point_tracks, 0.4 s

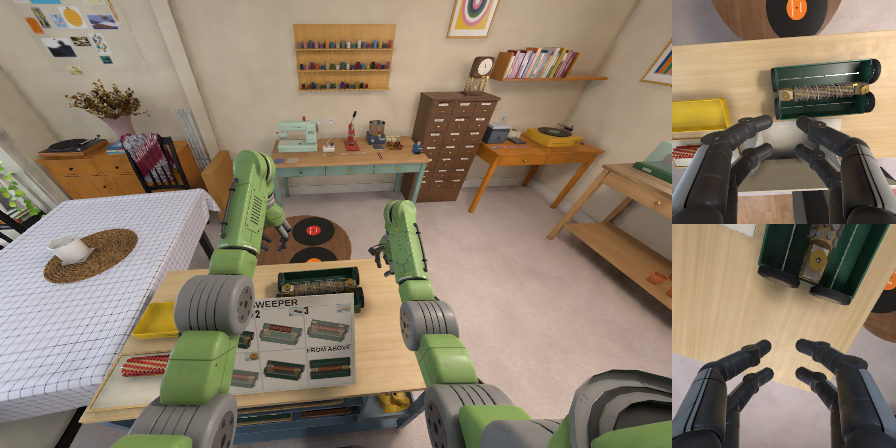R 188 160 824, 0 76 65, -43 -59 68, 26, tips 18 -21 147, 18 21 147, -18 21 147, -18 -21 147. L -193 60 696, 0 76 65, 100 1 -1, 25, tips 18 21 147, 18 -21 147, -18 -21 147, -18 21 147. Base. Camera 1701, 0 -76 -65
0: (391.5, 243.9, 0.745)
1: (389.9, 271.3, 0.808)
2: (382.6, 262.1, 0.840)
3: (0.018, -0.021, 0.147)
4: (0.018, 0.021, 0.147)
5: (-0.018, 0.021, 0.147)
6: (-0.018, -0.021, 0.147)
10: (265.0, 211.7, 0.618)
11: (280.2, 242.3, 0.696)
12: (265.7, 242.2, 0.696)
13: (0.018, 0.021, 0.147)
14: (0.018, -0.021, 0.147)
15: (-0.018, -0.021, 0.147)
16: (-0.018, 0.021, 0.147)
base: (0.000, 0.000, 0.000)

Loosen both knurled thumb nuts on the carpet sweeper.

0: (380.9, 246.2, 0.750)
1: (379.6, 273.5, 0.812)
2: (373.6, 264.0, 0.845)
10: (269.2, 225.7, 0.653)
11: (283.0, 254.0, 0.729)
12: (269.4, 252.9, 0.732)
